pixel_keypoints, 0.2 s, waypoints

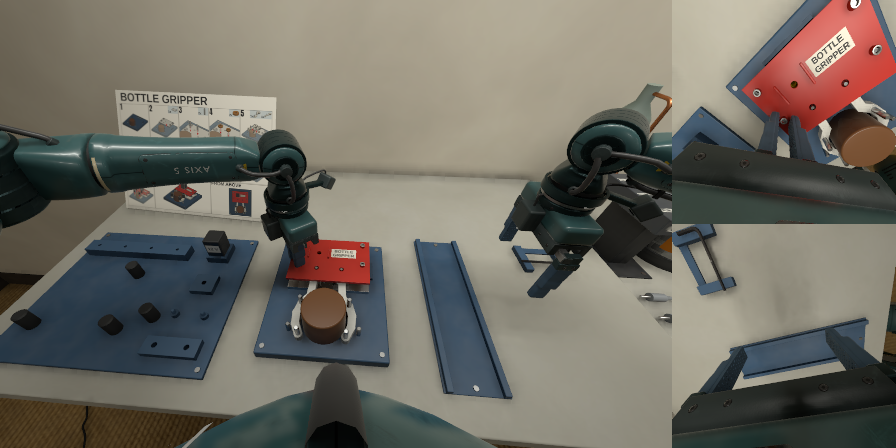R 311 60 441, 0 74 67, -9 67 -74, 110. L -76 62 507, 0 74 67, 52 57 -63, 15. Base. Head 0 42. Camera 1277, 0 -74 -67

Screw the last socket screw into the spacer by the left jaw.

R724467500 L452474500465557495455536505 B500500500 E499500
